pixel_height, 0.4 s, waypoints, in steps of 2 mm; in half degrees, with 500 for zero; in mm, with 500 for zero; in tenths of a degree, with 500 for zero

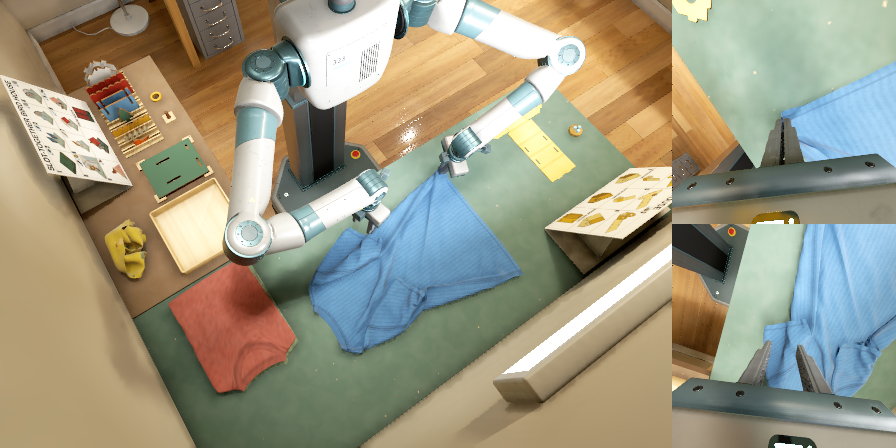R 93 1287 489, 0 100 0, 73 0 -68, 46. L 385 1417 741, -4 99 16, 22 17 -96, 3. Base. Camera 1452, 1 94 35, 100 -1 0

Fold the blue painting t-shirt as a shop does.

R352224052500493500495 L441169017500500500499 B500500500
